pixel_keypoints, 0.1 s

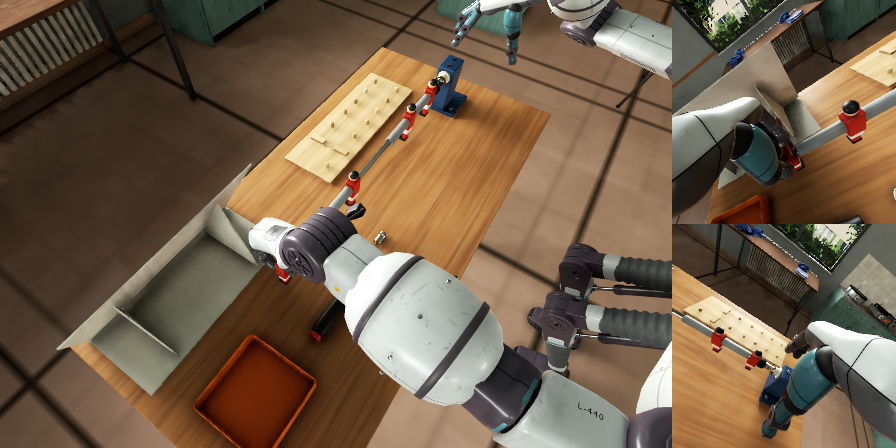R 366 -434 938, -1 54 84, -82 -48 30, 119, tips 21 -14 152, 30 130 154, 6 130 155. L -106 77 760, -1 53 85, 83 48 -29, 18, tips 21 -35 153, 34 -74 155, 8 -74 154. Camera 1619, 1 -54 -84

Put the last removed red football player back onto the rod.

R665161500 L442506505453556507444547501t503477493i498514495m500510495
